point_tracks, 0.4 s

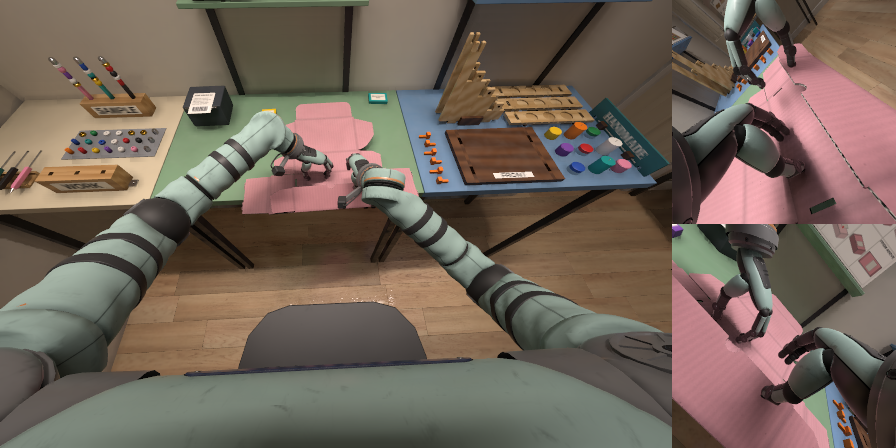R 46 -130 615, -7 16 98, -20 -97 15, 45, tips 13 10 104, 18 68 105, 3 68 105. L -56 -142 668, -1 45 89, -97 21 -11, 40, tips 11 -14 105, 18 -66 106, 3 -66 105. Base. Camera 546, 1 -45 -89
0: (359.8, 155.6, 0.497)
1: (354.3, 186.9, 0.610)
2: (349.4, 164.7, 0.620)
3: (0.013, 0.010, 0.104)
4: (0.018, 0.068, 0.105)
5: (0.003, 0.068, 0.105)
10: (312.9, 144.8, 0.561)
11: (306.3, 177.3, 0.665)
12: (326.0, 173.5, 0.671)
13: (0.011, -0.014, 0.105)
14: (0.018, -0.066, 0.106)
15: (0.003, -0.066, 0.105)
base: (0.000, 0.000, 0.000)

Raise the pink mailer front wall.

0: (360.7, 156.9, 0.497)
1: (354.7, 186.1, 0.611)
2: (350.6, 167.1, 0.619)
3: (0.011, 0.020, 0.103)
5: (0.003, 0.067, 0.105)
10: (312.9, 149.5, 0.574)
11: (306.5, 180.9, 0.677)
12: (325.7, 177.3, 0.684)
13: (0.019, -0.014, 0.105)
15: (0.003, -0.067, 0.106)
